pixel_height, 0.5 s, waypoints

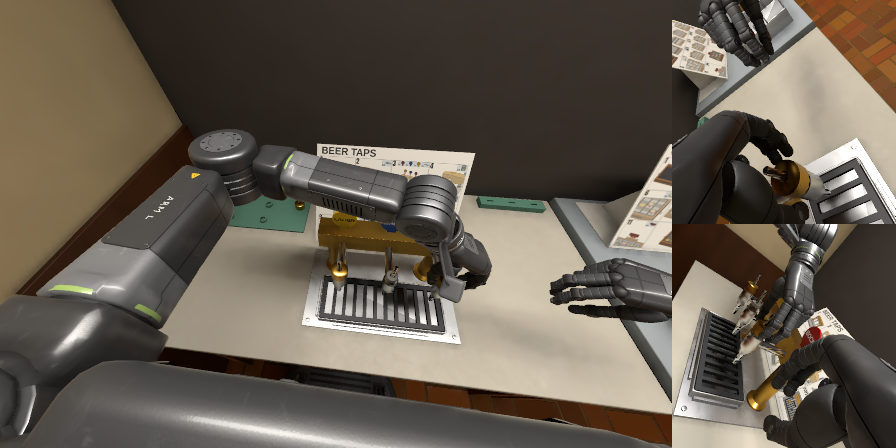R 411 402 129, -36 91 18, -82 -41 41, 26, tips 15 26 124, 24 67 126, 7 68 126, -10 40 66, -21 39 60. L 222 426 179, -1 100 0, -100 -1 4, 46, tips 15 -16 125, 24 -78 125, 7 -77 126, -10 -40 66, -21 -39 60. Base. Head 7 52. Camera 624, 0 80 60, 100 1 0

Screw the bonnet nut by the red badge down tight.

R568301222500500500501t500499500i500499500m500500500r500500500l500500500 L448279198501398499501t500500500i500500500m500500500r500500500l500500500 B500500500 E499500
